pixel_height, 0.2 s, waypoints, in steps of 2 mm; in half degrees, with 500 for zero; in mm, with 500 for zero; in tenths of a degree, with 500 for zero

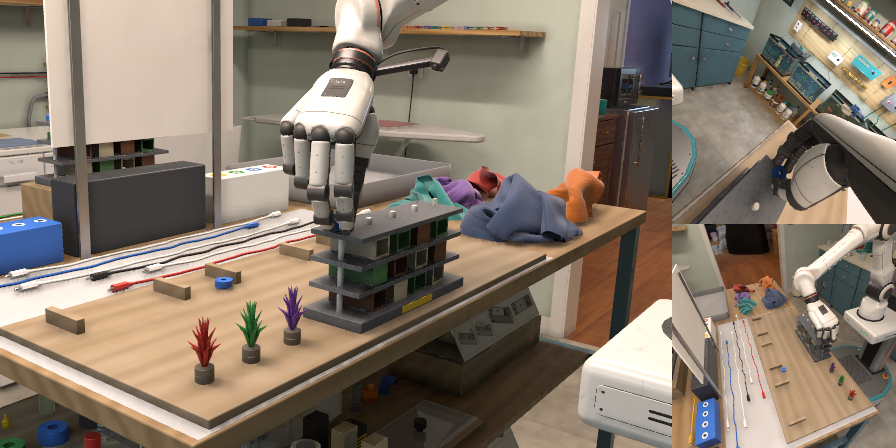R 15 222 997, 0 100 0, -36 0 -93, 17, tips 21 47 176, 34 85 178, 9 84 177, -14 57 87, -30 57 78. Base. Camera 1233, 1 23 97, 100 -3 0

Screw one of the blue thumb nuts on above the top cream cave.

R342214506499539501485t502518494i498489496m500492496r500501496l500501497 B500500500
